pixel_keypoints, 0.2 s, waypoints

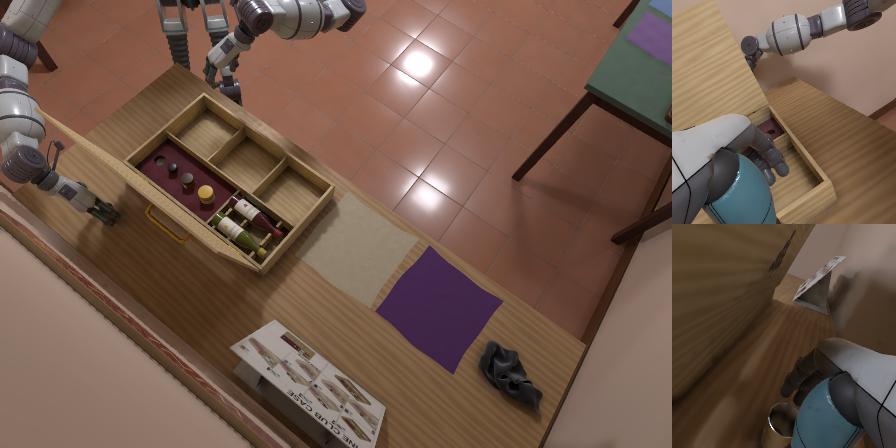R -742 -51 1404, 13 29 95, 76 58 -28, 70, tips 21 12 153, 30 103 155, 6 103 155. L -381 -507 1474, -20 27 94, 71 -62 33, 59, tips 21 -18 153, 30 -98 154, 5 -98 155. Base. Camera 2197, 8 -40 -91

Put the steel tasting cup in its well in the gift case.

R245456504261462504280489503t500500500i500500500m500500500 L385241500397265501377285499t500500500i500501500m500501500 B500500500
